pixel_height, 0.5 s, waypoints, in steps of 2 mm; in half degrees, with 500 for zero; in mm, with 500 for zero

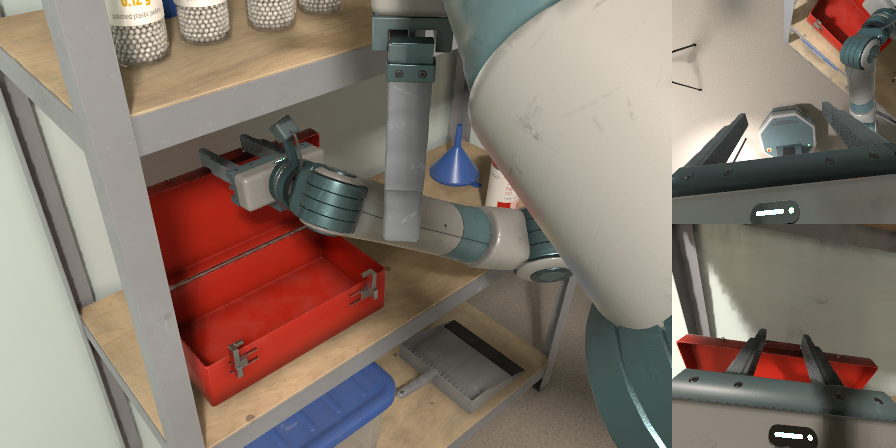R -171 447 825, -62 14 77, 78 0 63, 60. L 49 245 414, 0 100 0, 10 0 100, 128. Camera 1336, -1 58 82, 100 1 0

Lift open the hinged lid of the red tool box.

R210144438498500498496 L402171545
